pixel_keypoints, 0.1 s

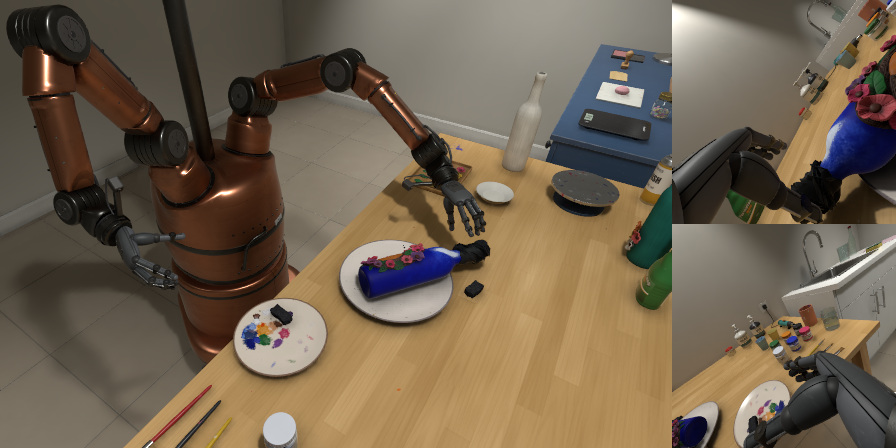R -301 62 793, 94 15 31, 9 76 -65, 81, tips 13 -10 103, 18 89 104, 3 89 105, -11 90 102. L 298 12 995, 23 95 18, -28 -11 95, 77, tips 13 6 104, 18 -82 106, 3 -85 105, -11 -86 102. Camera 739, 1 -78 -63

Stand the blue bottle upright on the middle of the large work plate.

R270535500 L615432500613502500636510500t500500500i500497498m500500500r500500500
